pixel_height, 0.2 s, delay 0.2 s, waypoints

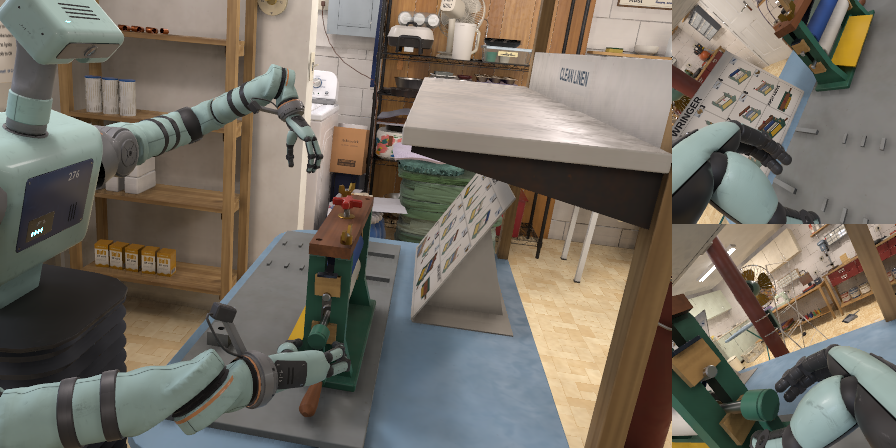R 6 402 702, 16 22 96, 99 0 -16, 40, tips 13 13 104, 17 66 105, 4 66 105. L -58 288 1328, 0 100 0, -77 0 64, 48, tips 13 -9 104, 18 -69 105, 4 -70 105. Base. Camera 504, 2 30 95, 100 -8 0

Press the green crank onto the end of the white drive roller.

R314345112510501498492t500507499i500496499m500497499 L300164216500500500499t500500500i500500500m499501500 B500500500
